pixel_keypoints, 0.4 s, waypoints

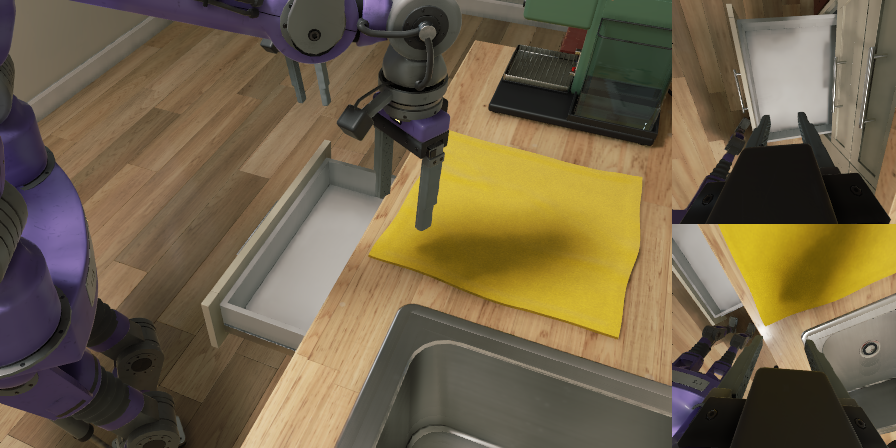R 79 -25 745, 1 72 69, 60 55 -58, 62. L -42 -233 1150, 16 71 68, 90 18 -39, 40. Camera 1532, -1 -72 -69

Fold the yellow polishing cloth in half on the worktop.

R552339536525443523572480542 L505207432529303444498296443
